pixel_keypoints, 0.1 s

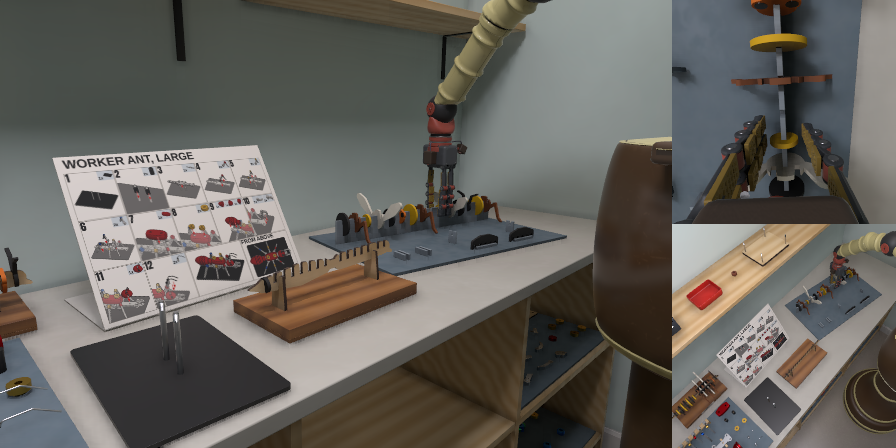R 294 -48 1405, 0 98 22, -52 -19 83, 46. Base. Camera 338, 0 -97 -23

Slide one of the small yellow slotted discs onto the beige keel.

R601413500 B500500500
